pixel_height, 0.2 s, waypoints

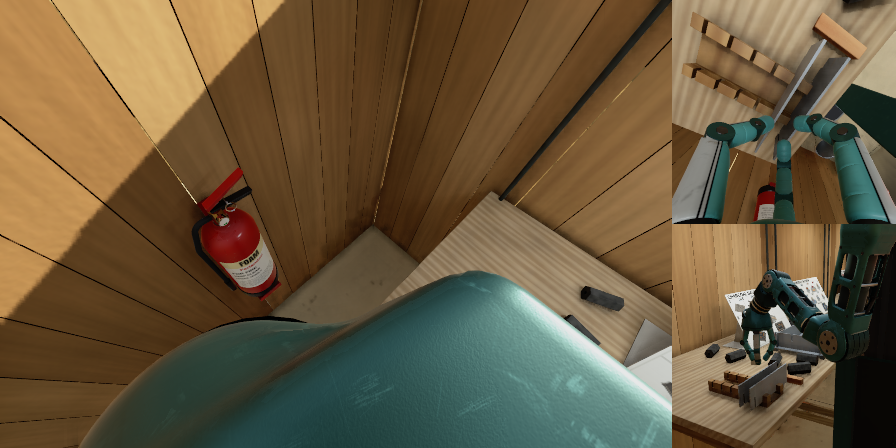R 305 710 121, 0 100 0, -73 0 -69, 27, tips 0 -22 152, 19 11 152, -19 11 152. Base. Camera 850, 0 86 52, 100 0 0

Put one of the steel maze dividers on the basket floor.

R466335140500500500501t500499500i500500500m500500500
